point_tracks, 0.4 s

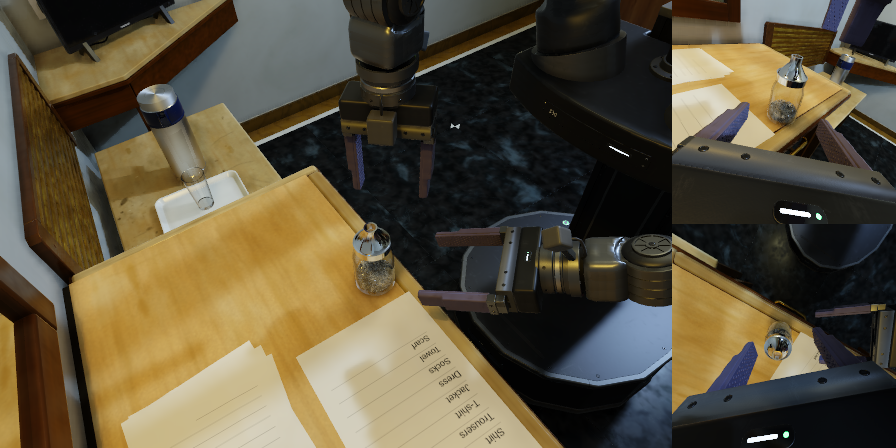R 78 -59 626, 12 66 74, 95 15 -28, 83. L 150 64 657, -83 4 55, 36 -72 59, 100. Camera 624, -11 -66 -74
0: (387.6, 108.9, 0.537)
1: (355.0, 176.9, 0.640)
2: (426.5, 185.7, 0.611)
10: (522.0, 267.2, 0.590)
11: (444.5, 236.2, 0.692)
12: (426.5, 299.5, 0.621)

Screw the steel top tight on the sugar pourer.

0: (388.4, 109.2, 0.538)
1: (355.2, 177.0, 0.641)
2: (428.1, 185.8, 0.612)
10: (522.0, 267.1, 0.591)
11: (444.5, 236.1, 0.692)
12: (426.5, 299.4, 0.621)
